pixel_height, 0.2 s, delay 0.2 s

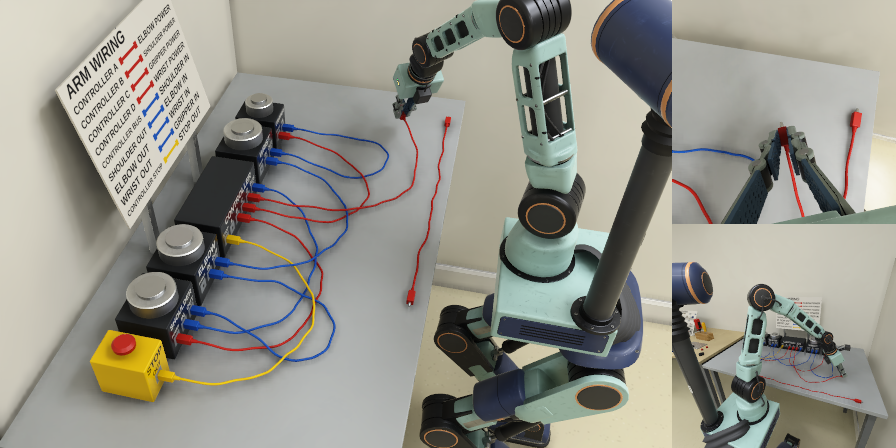R 161 977 1450, -14 87 48, 96 -1 29, 13. Base. Camera 1055, 0 68 73, 100 0 0

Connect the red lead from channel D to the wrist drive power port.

R373115098500471500487 B500500500
